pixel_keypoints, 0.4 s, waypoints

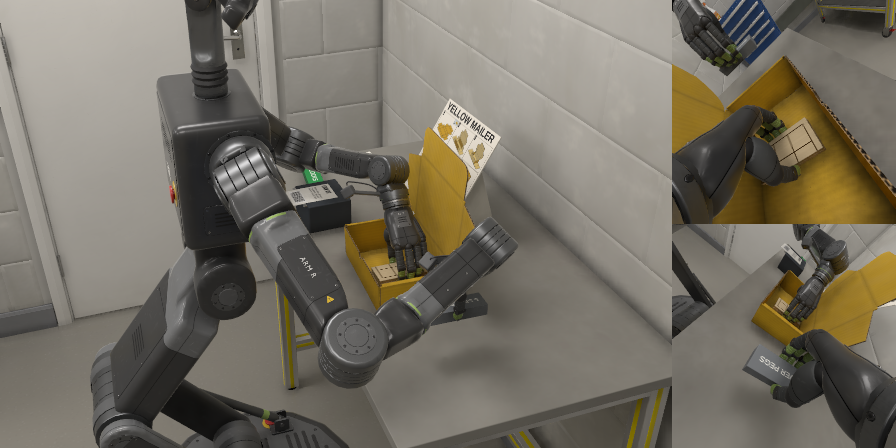R 216 152 1466, 3 86 52, -26 -49 83, 37, tips 14 19 124, 21 71 126, 4 72 125, -13 71 122, -28 80 109. L 138 102 1731, 4 87 49, -27 -46 84, 53, tips 15 -11 124, 21 -79 125, 4 -79 126, -12 -79 122, -27 -76 109. Base. Camera 1802, -3 -86 -51

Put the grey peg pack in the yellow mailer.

R616538501617628505608608497t502520496i499490498m500494498r500497499l501496500 L561499501557560498566580505t501478497i500511499m500507499r501504499l500502500 B500500500
